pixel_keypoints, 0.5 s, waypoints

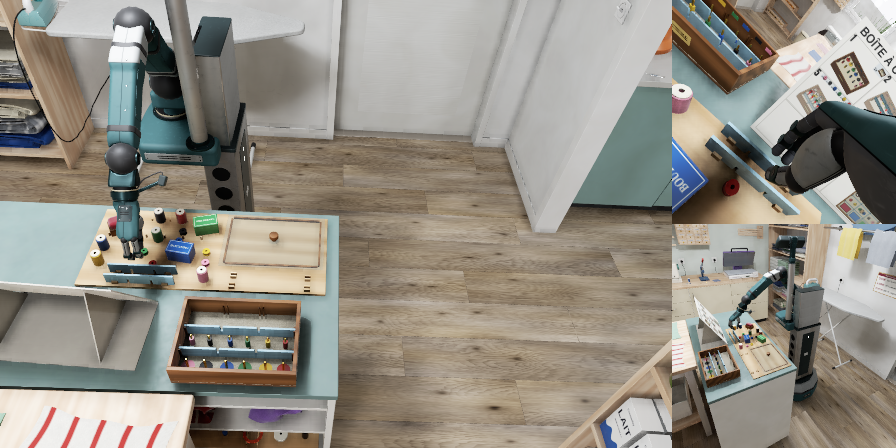R -504 66 1303, -5 68 73, 4 74 -68, 14, tips 15 32 125, 22 61 126, 4 61 125. Base. Camera 1133, 6 -68 -73

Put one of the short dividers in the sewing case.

R293489500306527502302546498t500499500i500500500m500500500 B505500500
